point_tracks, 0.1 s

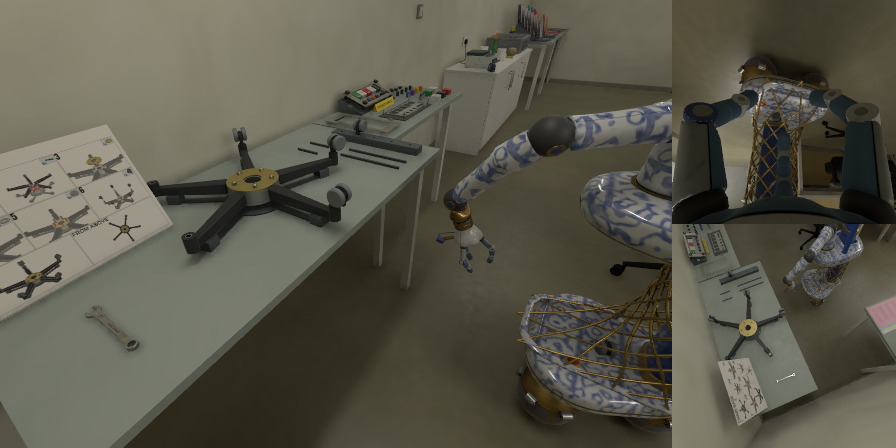R 486 130 1155, 42 83 37, 70 -56 45, 66, tips 0 -41 147, 35 20 147, -35 21 147. Base. Camera 1296, -3 -83 -56
0: (465.6, 232.2, 1.110)
1: (468.7, 268.1, 1.135)
2: (481.2, 253.1, 1.174)
3: (0.000, -0.041, 0.147)
4: (0.035, 0.020, 0.147)
5: (-0.035, 0.021, 0.147)
base: (0.000, 0.000, 0.000)

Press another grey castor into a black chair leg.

0: (464.3, 237.8, 1.123)
1: (467.4, 273.2, 1.148)
2: (479.7, 258.2, 1.187)
